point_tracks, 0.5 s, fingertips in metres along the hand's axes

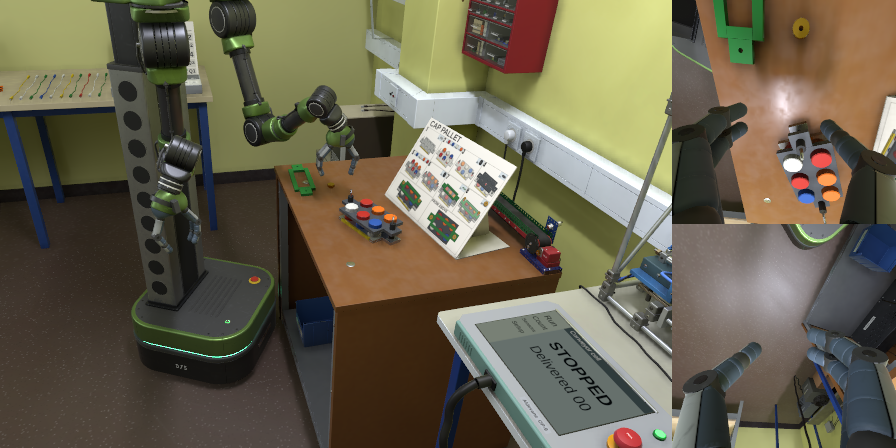R -406 48 1378, 12 88 47, 74 -39 55, 50, tips 0 -34 146, 12 33 146, -12 33 146. L 1 -173 1709, -11 87 49, 97 0 23, 81, tips 0 50 145, 12 -48 147, -12 -48 146. Base. Camera 826, 4 -86 -50
0: (167.4, 200.3, 1.321)
1: (167.4, 247.1, 1.359)
2: (191.5, 236.1, 1.397)
3 thumb: (0.000, -0.034, 0.146)
4 index: (0.012, 0.033, 0.146)
5 middle: (-0.012, 0.033, 0.146)
10: (339.5, 134.2, 1.650)
11: (350.3, 169.7, 1.720)
12: (320.0, 169.1, 1.697)
13 thumb: (0.000, 0.050, 0.145)
14 index: (0.012, -0.048, 0.147)
15 middle: (-0.012, -0.048, 0.146)
base: (0.000, 0.000, 0.000)

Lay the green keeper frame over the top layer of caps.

0: (167.5, 200.3, 1.322)
1: (167.4, 247.1, 1.359)
2: (191.5, 236.1, 1.397)
10: (312.6, 129.7, 1.753)
11: (325.2, 162.7, 1.824)
12: (296.0, 163.2, 1.802)
14 index: (0.012, -0.049, 0.147)
15 middle: (-0.012, -0.049, 0.146)
